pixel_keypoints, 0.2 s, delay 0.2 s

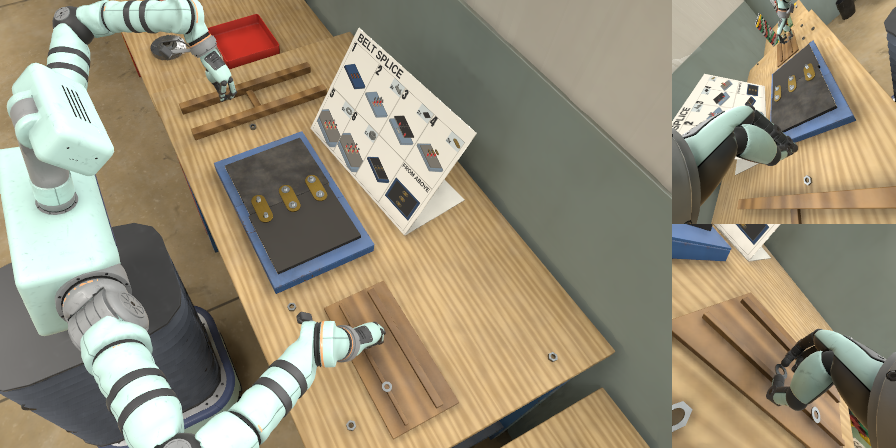R 62 249 1048, 6 53 85, 89 -41 20, 7, tips 14 24 90, 15 51 92, 6 37 60. L -278 -314 1269, -2 55 83, -78 -53 34, 0, tips 11 -40 102, 18 -37 104, 3 -41 105. Base. Camera 1887, 0 -55 -83

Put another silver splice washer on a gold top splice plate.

R524625464522663468532655467t500500500i500499499m500500500 L379251500t504493497i499504498m501504498
